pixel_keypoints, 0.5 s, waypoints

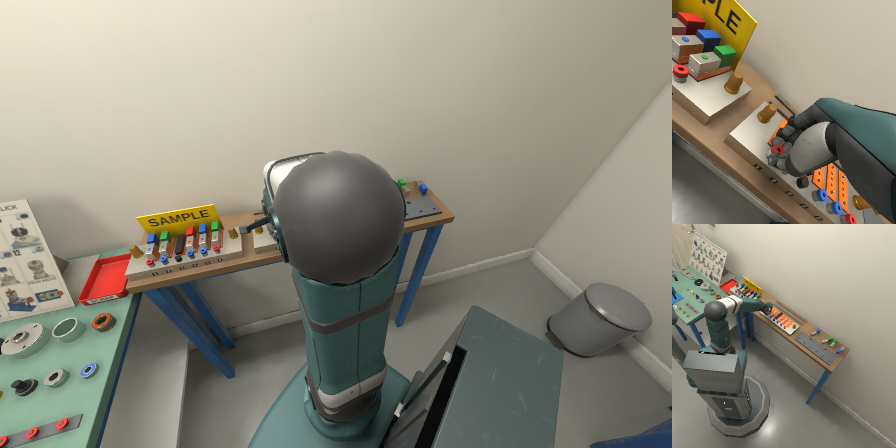R -178 27 748, -5 70 71, -34 -68 64, 8, tips 15 34 124, 24 58 126, 7 57 125. Base. Head -53 44. Camera 600, 0 -72 -69

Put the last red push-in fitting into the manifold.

R433469506439518509439511502t501508498i499495498m500497499 B500500500
